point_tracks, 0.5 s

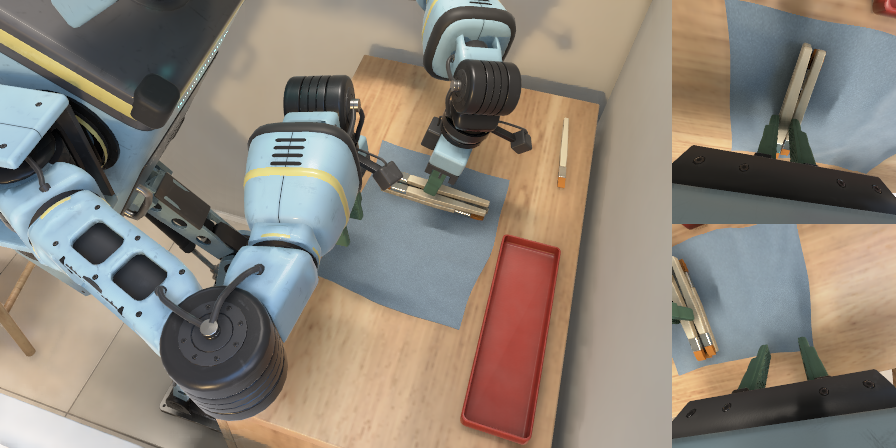R 17 0 871, 17 65 74, -39 73 -56, 40. L 154 -66 980, -19 53 83, -39 73 -56, 15. Base. Camera 771, -1 -61 -79
0: (332.6, 160.8, 0.782)
1: (355.2, 207.8, 0.888)
2: (339.1, 239.3, 0.854)
10: (460.4, 131.2, 0.880)
11: (429.9, 188.8, 0.970)
12: (436.8, 173.2, 0.989)
base: (0.000, 0.000, 0.000)

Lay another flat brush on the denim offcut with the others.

0: (332.6, 160.8, 0.782)
1: (355.2, 207.8, 0.888)
2: (339.2, 239.3, 0.854)
10: (460.5, 131.2, 0.880)
11: (428.5, 192.3, 0.966)
12: (438.4, 169.9, 0.994)
